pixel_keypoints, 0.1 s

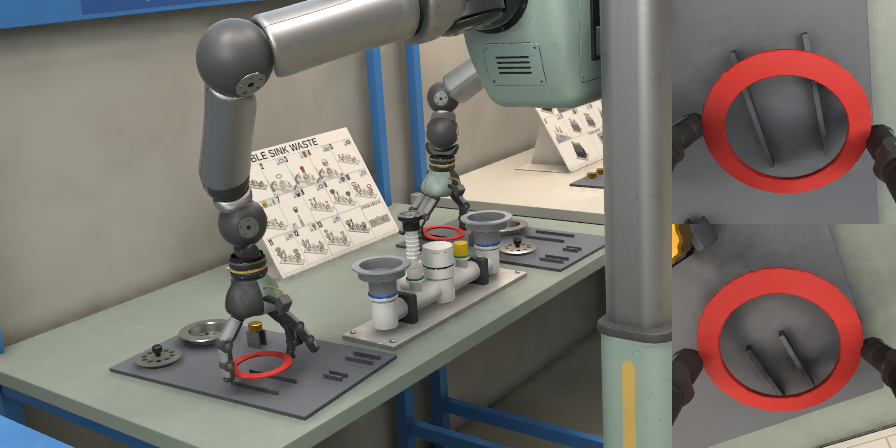R 249 11 2250, 2 95 32, -90 16 -41, 99, tips 0 -61 145, 23 91 138, 0 55 147, -23 93 137. L -122 222 1549, 10 96 26, -80 24 -55, 99, tips 0 61 145, 23 -89 139, 0 -56 147, -23 -90 139. Base. Camera 641, -9 -96 -25

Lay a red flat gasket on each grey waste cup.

R604426498623494497585504500t500505501i500500500m500492501r500496502 L415588498397707501451678496t500497500i500497499m500506501r500499500 B500500500
